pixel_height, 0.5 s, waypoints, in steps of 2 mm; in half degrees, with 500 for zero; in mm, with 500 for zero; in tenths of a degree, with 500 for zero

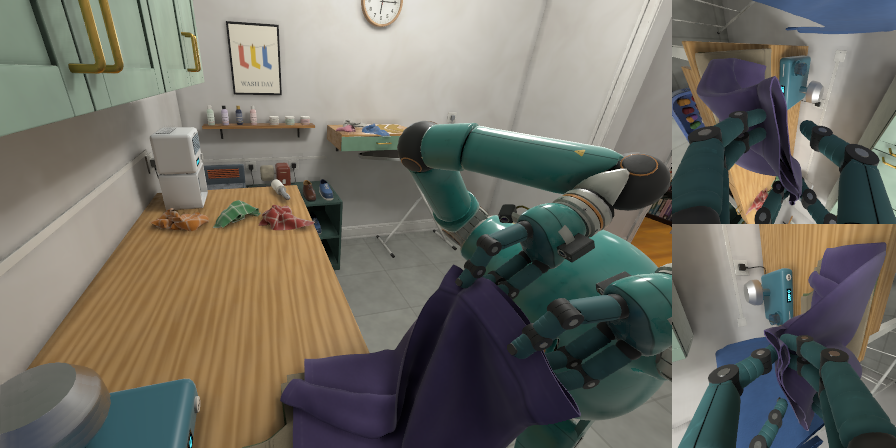R 182 237 315, -81 54 -22, 52 84 14, 0, tips 0 -11 145, 12 4 147, -12 4 146. L 208 258 218, -84 54 -5, -53 -84 -14, 37, tips 0 26 145, 12 -28 146, -12 -28 146. Base. Camera 1433, 1 44 90, 100 -3 0

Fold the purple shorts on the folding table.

R471283598t500528483i500478487m500480488 L507337589516526504504t500503500i500499500m500498500 B500500500
